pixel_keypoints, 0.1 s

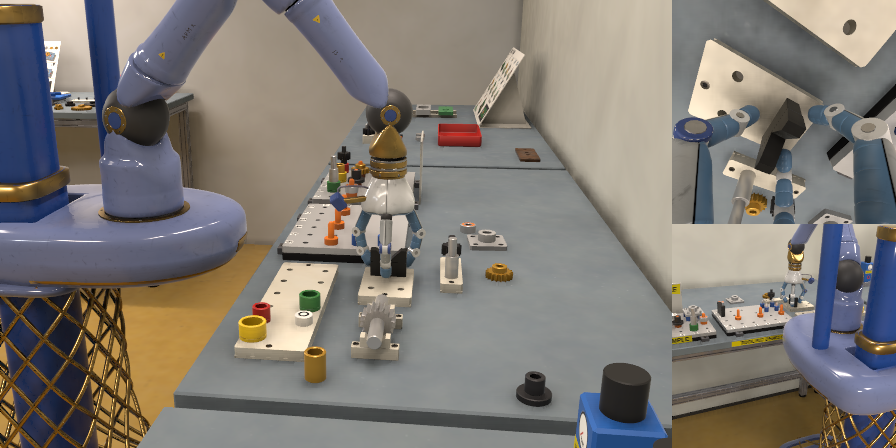R 87 63 1212, 1 95 30, 13 -30 95, 56, tips 0 -36 147, 31 18 146, -31 18 147. Base. Camera 446, -1 -95 -30

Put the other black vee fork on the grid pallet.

R551452500548564504551544496t500505500i496498500m505497500 B500500500
